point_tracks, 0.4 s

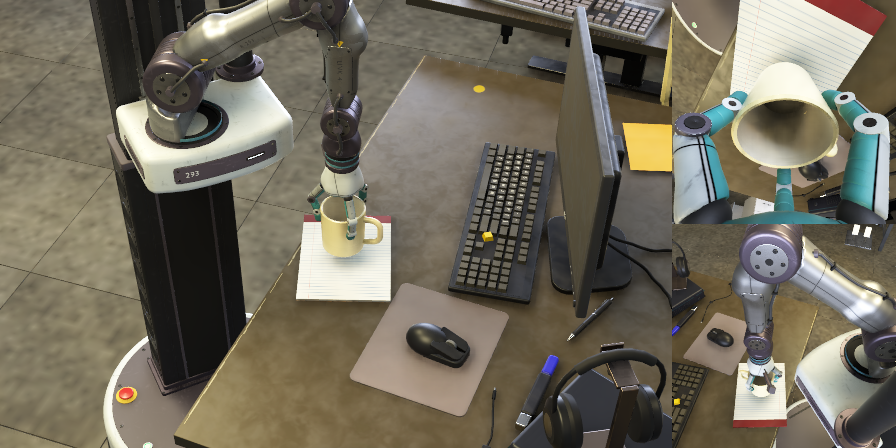R 12 -10 1883, 1 75 66, 98 13 -17, 73, tips 0 -43 123, 38 22 123, -37 21 123. Camera 1350, -2 -75 -67
0: (341.2, 165.8, 1.804)
1: (316.9, 214.3, 1.891)
2: (367.0, 221.1, 1.875)
3: (0.000, -0.043, 0.123)
4: (0.038, 0.022, 0.123)
5: (-0.037, 0.021, 0.123)

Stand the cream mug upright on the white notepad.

0: (342.4, 166.6, 1.813)
1: (322.3, 215.5, 1.900)
2: (364.2, 221.0, 1.886)
3: (0.000, -0.020, 0.118)
4: (0.008, 0.005, 0.114)
5: (-0.006, 0.004, 0.113)
